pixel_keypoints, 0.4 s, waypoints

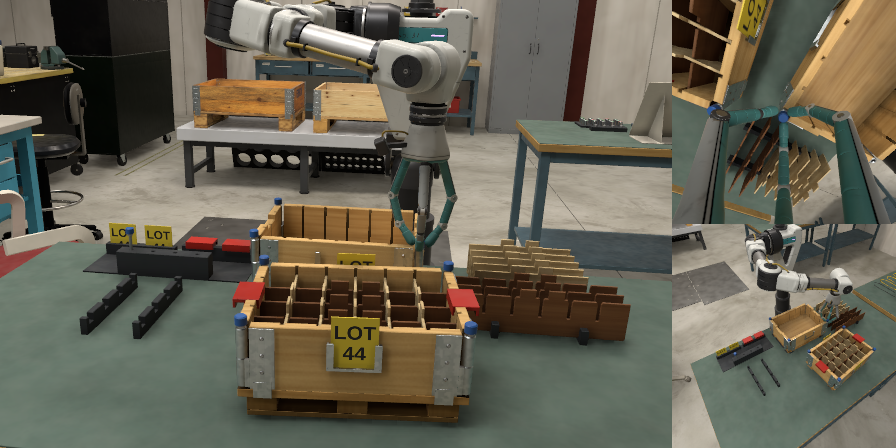R 142 30 1086, -2 95 32, 12 -31 94, 18, tips 0 -17 199, 11 6 197, -15 8 199. Base. Camera 507, 2 -95 -31

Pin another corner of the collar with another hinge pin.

R582402496578510494578499499t500500500i506503502m501500500
